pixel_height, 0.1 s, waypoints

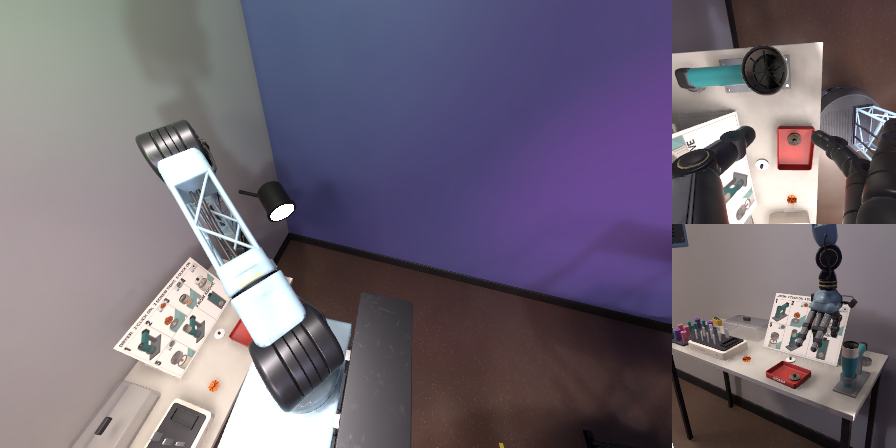R -395 1025 622, 0 100 0, 91 0 -40, 76, tips 0 -51 176, 30 124 157, 0 48 178, -30 125 157. Camera 1235, 0 73 68, 100 0 0

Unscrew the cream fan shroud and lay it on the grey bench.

R253257258500534500498t500501499i500500499m500499499r500500500
